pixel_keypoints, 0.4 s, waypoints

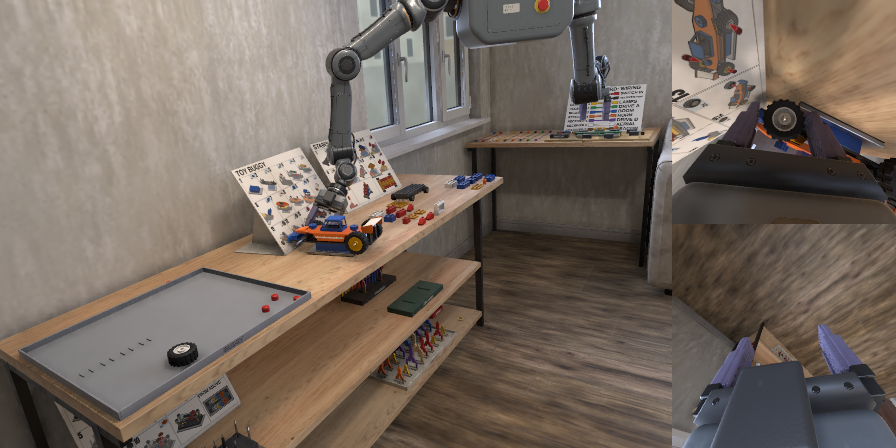R 1080 -447 1995, 11 95 29, 43 22 -88, 94. L -55 12 1523, -42 85 -32, 89 32 -32, 66. Base. Camera 1250, -11 -95 -29

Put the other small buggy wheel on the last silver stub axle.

R756296500 L500450505498503504471489506 B500500500
